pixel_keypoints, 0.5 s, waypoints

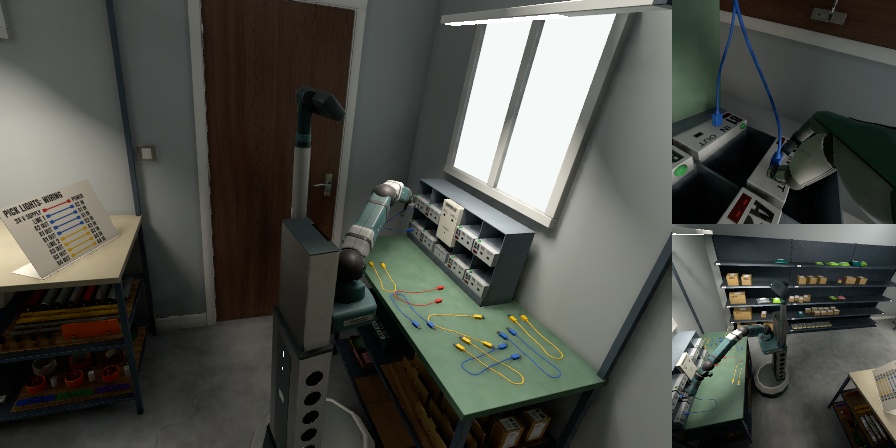R 428 -94 1963, 76 36 55, -42 -37 83, 5, tips 17 32 125, 16 58 126, 7 45 62. Base. Camera 918, 10 -91 -41

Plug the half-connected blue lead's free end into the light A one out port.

R564459500579473503578472497t501510497i501489497m500500500 B500500500
